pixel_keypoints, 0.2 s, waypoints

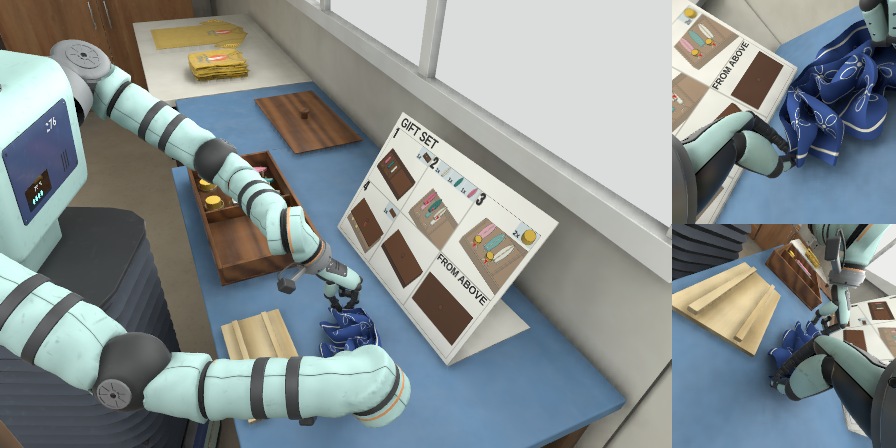R 12 268 722, -2 78 62, -14 -62 77, 0, tips 14 34 103, 14 44 104, 6 38 53. L 13 157 859, -2 78 62, -100 0 -3, 0, tips 13 -33 103, 14 -44 104, 5 -38 52. Base. Camera 677, 2 -79 -62

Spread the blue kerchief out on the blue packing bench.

R509682501507761500505743500t500509497i501491496m500500500 Lt501491497i501508497m500500501 B500500500
